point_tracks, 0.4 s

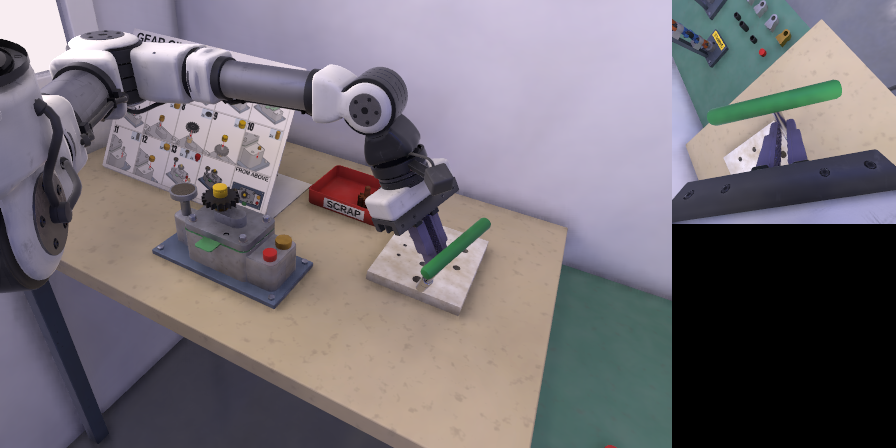R 136 45 610, 41 84 36, -75 53 -39, 9. Base. Camera 517, 7 -81 -58
0: (404.7, 177.7, 0.567)
1: (443.4, 250.2, 0.615)
2: (428.9, 262.5, 0.604)
base: (0.000, 0.000, 0.000)

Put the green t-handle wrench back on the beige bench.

0: (422.7, 199.6, 0.521)
1: (448.7, 274.5, 0.583)
2: (435.6, 282.0, 0.579)
